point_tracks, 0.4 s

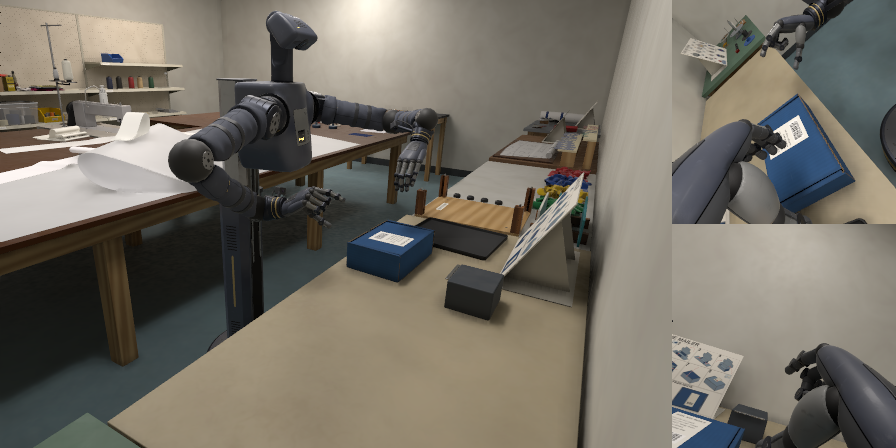R -7 -33 1190, 89 46 4, 38 -69 -62, 57, tips 15 -3 125, 15 96 125, 6 44 74, -10 40 66, -21 39 59. L 220 -128 1391, -3 94 33, 52 -27 81, 83, tips 15 3 124, 21 -96 126, 4 -96 126, -13 -96 122, -27 -97 106. Base. Camera 1347, 3 -94 -34
0: (293.5, 190.6, 1.186)
1: (327.3, 220.7, 1.214)
2: (338.1, 200.8, 1.167)
3: (0.015, -0.003, 0.125)
4: (0.015, 0.096, 0.125)
5: (0.006, 0.044, 0.074)
6: (-0.010, 0.040, 0.066)
7: (-0.021, 0.039, 0.059)
10: (407.0, 145.2, 1.352)
11: (410.0, 179.8, 1.433)
12: (397.5, 186.1, 1.349)
13: (0.015, 0.003, 0.124)
14: (0.021, -0.096, 0.126)
15: (0.004, -0.096, 0.126)
16: (-0.013, -0.096, 0.122)
17: (-0.027, -0.097, 0.106)
base: (0.000, 0.000, 0.000)

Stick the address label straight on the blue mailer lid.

0: (293.5, 190.6, 1.186)
1: (327.3, 220.7, 1.214)
2: (338.0, 200.9, 1.167)
3: (0.015, -0.002, 0.125)
4: (0.015, 0.096, 0.126)
6: (-0.010, 0.040, 0.065)
7: (-0.021, 0.039, 0.060)
10: (413.7, 142.6, 1.393)
11: (416.2, 176.3, 1.475)
12: (404.4, 182.2, 1.391)
16: (-0.013, -0.097, 0.122)
17: (-0.027, -0.098, 0.106)
